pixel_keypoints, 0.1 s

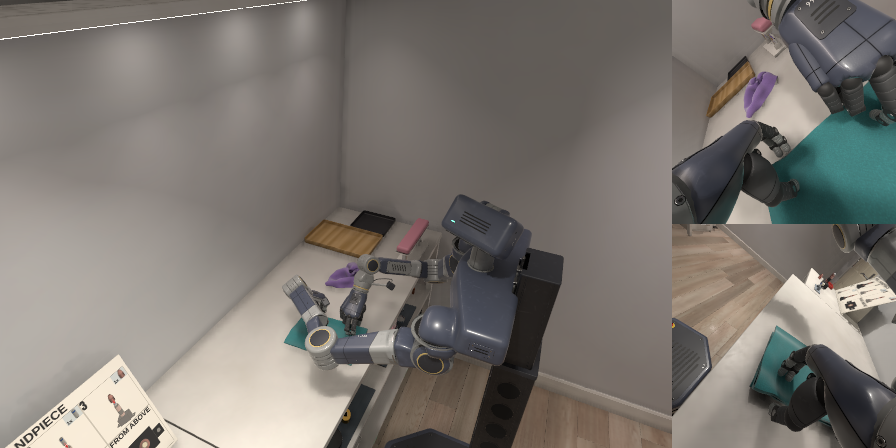R 70 375 1633, -3 86 51, -48 43 -76, 41, tips 15 19 124, 23 75 125, 7 74 125, -10 40 66, -21 39 59. L -71 344 1682, -2 86 51, -49 43 -76, 41, tips 15 -19 124, 24 -75 125, 7 -75 125, -10 -40 66, -21 -39 59. Base. Camera 1179, 2 -86 -51

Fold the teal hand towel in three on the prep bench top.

R521614503522646501515658506t500500500i500499500m500501500r500500500l500500500 L481597504477640506484629501t500500500i500500500m500500500r500500499l500500500 B500500500
